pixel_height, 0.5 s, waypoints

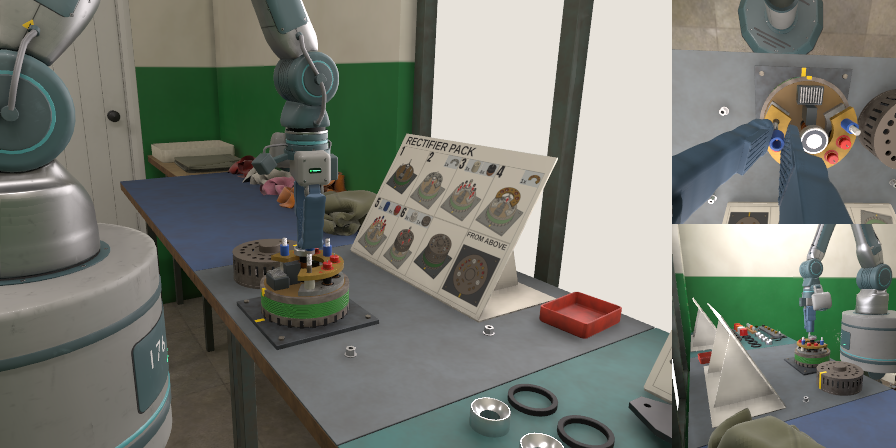R -44 255 802, 0 100 2, -24 -2 97, 14. Camera 399, 0 27 96, 100 0 0

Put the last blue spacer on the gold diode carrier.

R306242143500500501496
